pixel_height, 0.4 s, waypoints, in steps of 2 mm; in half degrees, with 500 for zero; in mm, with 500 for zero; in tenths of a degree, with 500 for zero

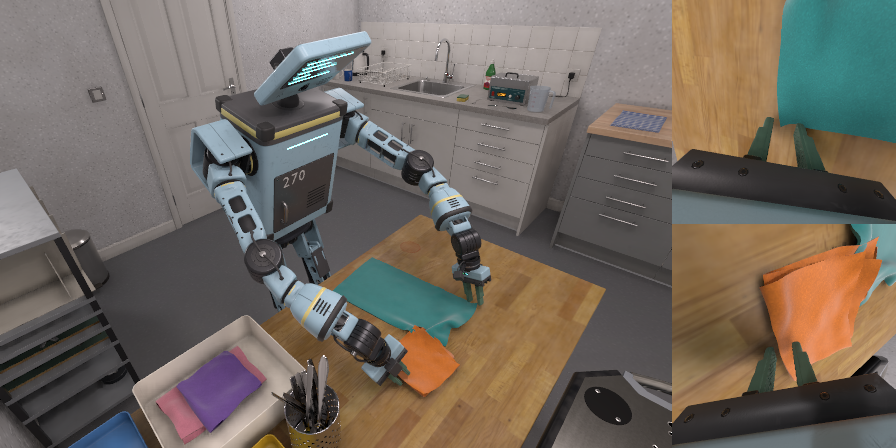R 137 879 602, 50 86 10, 69 -47 56, 24. L 419 879 876, 21 94 -26, -58 33 74, 29. Base. Camera 1651, -2 54 84, 100 4 0

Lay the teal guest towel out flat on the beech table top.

R397370400499504506500 L478300388490500492500 B500500500
